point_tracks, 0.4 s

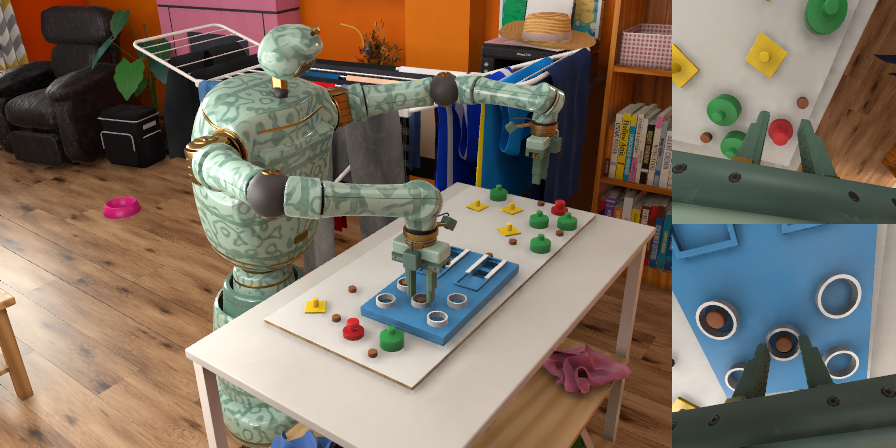R 177 143 1372, 6 90 43, 80 21 -56, 33. L 546 -127 1773, 6 90 43, 59 -38 72, 33. Base. Camera 786, -6 -90 -43
0: (419.8, 240.6, 1.320)
1: (408.9, 288.6, 1.387)
2: (431.4, 295.5, 1.357)
10: (542.1, 132.9, 1.721)
11: (542.2, 172.6, 1.792)
12: (534.9, 179.1, 1.754)
base: (0.000, 0.000, 0.000)

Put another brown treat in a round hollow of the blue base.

0: (417.5, 235.2, 1.307)
1: (406.7, 283.9, 1.374)
2: (429.4, 290.8, 1.344)
10: (542.0, 132.9, 1.721)
11: (542.1, 172.6, 1.792)
12: (534.9, 179.1, 1.754)
